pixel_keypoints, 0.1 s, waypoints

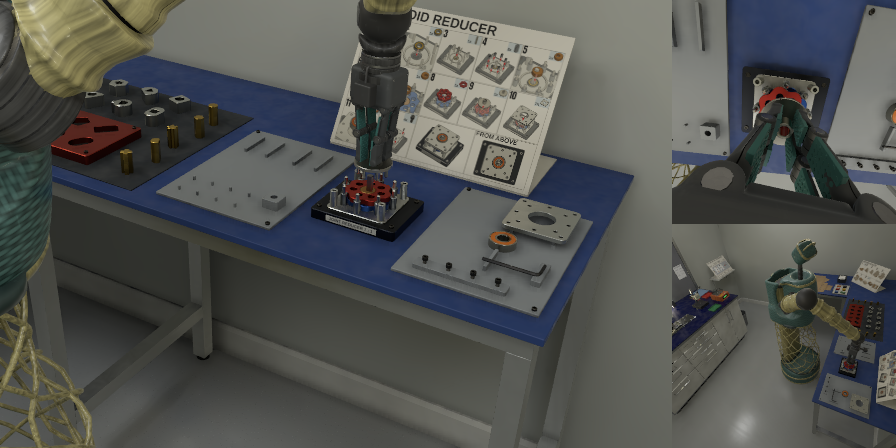R 64 -125 1436, -4 86 50, 79 34 -51, 16. Base. Camera 722, 5 -87 -50

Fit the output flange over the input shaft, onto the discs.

R541303505531399502541404508 B499500501
